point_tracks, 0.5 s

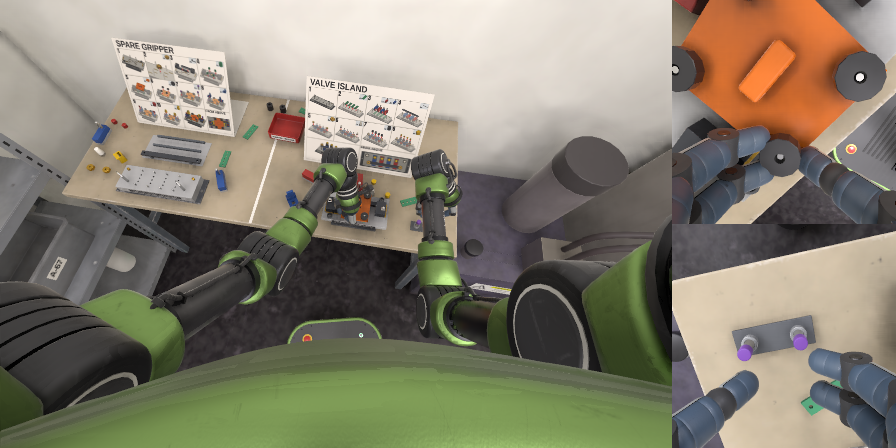R 300 -34 923, 0 39 92, -96 -26 11, 32, tips 0 -25 145, 12 24 147, -12 24 147. L 30 -35 968, -5 30 95, 43 87 -25, 14, tips 0 16 144, 12 -17 146, -12 -13 146. Base. Head -4 67. Camera 965, 0 -39 -92
0: (443.6, 193.7, 0.813)
1: (438.7, 214.3, 0.921)
2: (422.3, 210.2, 0.926)
3: (0.000, -0.025, 0.145)
4: (0.012, 0.024, 0.147)
5: (-0.012, 0.024, 0.147)
10: (347.2, 198.4, 0.854)
11: (346.4, 216.8, 0.964)
12: (341.8, 207.9, 0.972)
13: (0.000, 0.016, 0.144)
14: (0.012, -0.017, 0.146)
15: (-0.012, -0.013, 0.146)
base: (0.000, 0.000, 0.000)
head: (-0.072, 1.164)

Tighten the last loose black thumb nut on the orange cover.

0: (443.6, 193.8, 0.813)
1: (438.8, 214.4, 0.921)
2: (422.3, 210.2, 0.926)
10: (342.1, 196.9, 0.853)
11: (341.7, 213.7, 0.965)
12: (346.0, 209.6, 0.968)
13: (0.000, 0.002, 0.138)
14: (0.012, -0.003, 0.141)
15: (-0.012, -0.001, 0.141)
